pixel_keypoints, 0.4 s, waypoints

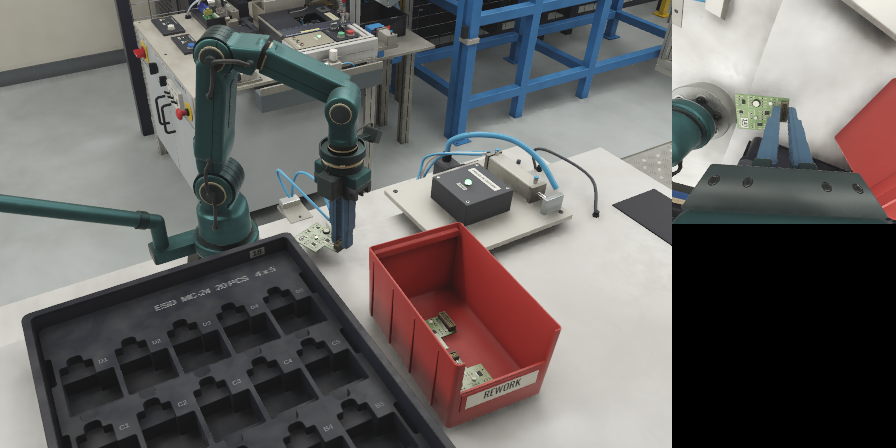R 10 22 1067, 0 80 61, 76 39 -52, 10. Camera 712, 0 -79 -61

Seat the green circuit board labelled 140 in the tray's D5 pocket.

R504378464497474465510482468
